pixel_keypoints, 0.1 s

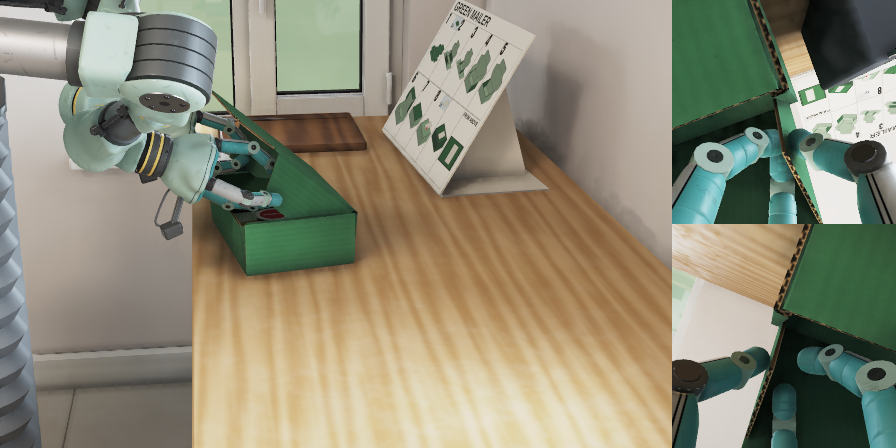R -91 -44 1472, 90 29 33, -18 -46 87, 24, tips 0 -20 147, 17 10 147, -17 10 147. L -145 -108 1651, 86 26 43, -40 -18 90, 0, tips 0 11 147, 7 -2 146, -4 -4 146. Base. Camera 1355, 0 -94 -34

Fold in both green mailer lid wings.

R334400491419451491415430492t500500500i500500500m500500500 L332360500403394500407396500t500488494i486506491m512508491 B500500500
